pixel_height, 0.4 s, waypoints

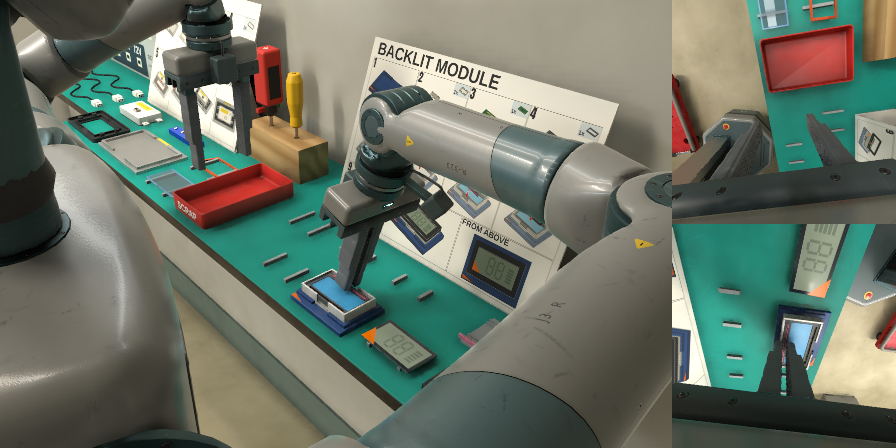R 12 512 730, -21 96 19, -77 -5 -63, 7. L -181 403 908, 0 100 0, 78 0 63, 70. Camera 550, -1 50 86, 100 1 0

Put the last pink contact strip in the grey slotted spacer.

R350270048500500500510 L221152147
